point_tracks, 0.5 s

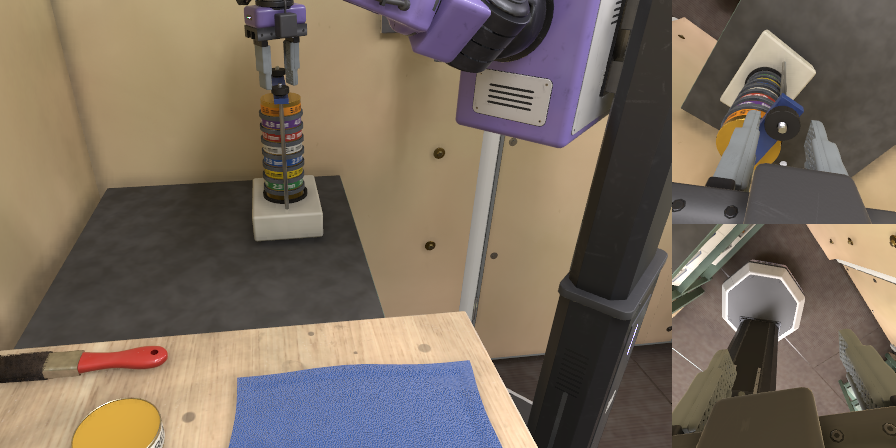R 218 -339 1033, 1 87 49, 37 -46 81, 94. L -102 -257 940, 0 87 49, -83 28 -49, 42. Base. Camera 1339, -1 -87 -49
0: (453.1, -18.2, 0.974)
1: (440.8, 55.0, 0.986)
2: (452.2, 43.8, 1.079)
10: (273.9, 6.0, 0.881)
11: (262.2, 81.0, 0.925)
12: (292.9, 75.9, 0.955)
base: (0.000, 0.000, 0.000)

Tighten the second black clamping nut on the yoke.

0: (453.3, -18.3, 0.974)
1: (441.0, 54.9, 0.986)
2: (452.3, 43.7, 1.079)
10: (317.7, -29.4, 0.863)
11: (304.1, 48.9, 0.907)
12: (334.0, 44.7, 0.937)
